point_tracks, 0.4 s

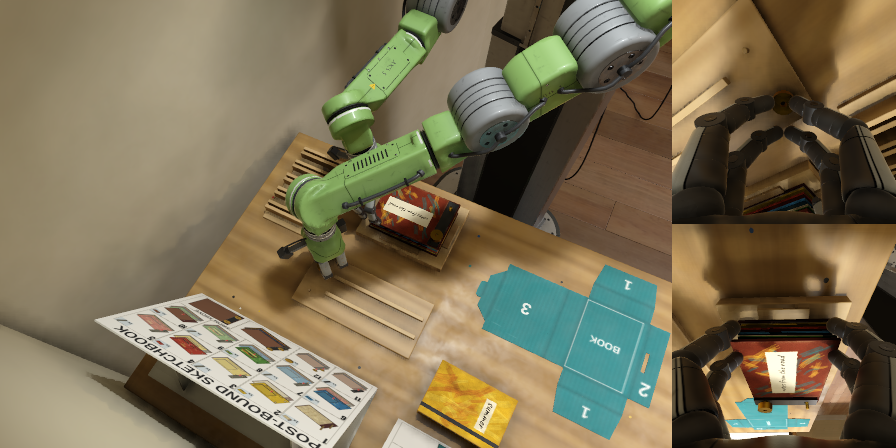R 97 -57 1102, 30 53 79, 48 -80 36, 84, tips 18 -50 147, 18 50 147, -18 56 146, -18 -54 146. L -17 75 1082, 8 45 89, -44 -78 44, 13, tips 19 12 145, 18 -17 146, -18 -8 147, -18 8 147. Base. Camera 1014, -9 -45 -89
0: (366.0, 161.5, 1.007)
1: (369.2, 216.0, 1.083)
2: (391.0, 177.9, 1.121)
3: (0.018, -0.050, 0.147)
4: (0.018, 0.050, 0.147)
5: (-0.018, 0.056, 0.146)
6: (-0.018, -0.054, 0.146)
10: (321.0, 234.0, 0.975)
11: (323.8, 252.3, 1.089)
12: (330.5, 265.1, 1.074)
13: (0.019, 0.012, 0.145)
14: (0.018, -0.017, 0.146)
15: (-0.018, -0.008, 0.147)
16: (-0.018, 0.008, 0.147)
base: (0.000, 0.000, 0.000)

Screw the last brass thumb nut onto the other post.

0: (366.3, 163.0, 1.010)
1: (369.2, 217.2, 1.087)
2: (391.1, 179.1, 1.124)
5: (-0.018, 0.050, 0.147)
6: (-0.018, -0.050, 0.146)
10: (322.6, 235.4, 0.980)
11: (324.6, 250.9, 1.097)
12: (333.9, 268.6, 1.076)
13: (0.018, 0.020, 0.147)
14: (0.018, -0.022, 0.147)
15: (-0.018, -0.011, 0.147)
16: (-0.018, 0.010, 0.147)
